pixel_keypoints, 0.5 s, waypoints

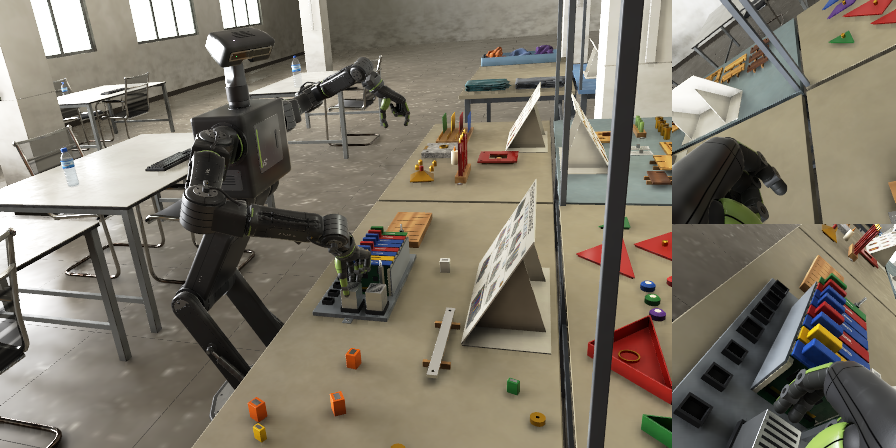R 38 156 1461, 11 92 37, 34 -38 86, 56, tips 14 10 124, 24 82 125, 7 82 125, -10 42 57, -22 42 51. L 212 -355 2011, 10 93 36, -99 10 1, 35, tips 15 -12 124, 15 -81 126, 6 -43 74, -10 -41 66, -22 -39 59. Base. Camera 756, -10 -93 -36

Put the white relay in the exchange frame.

R490528449490607446507584448t501497500i499504500m500503501r500499506l501498506 L556297500552350500564348500t500500500m500500500r500500500l500500500 B500500500
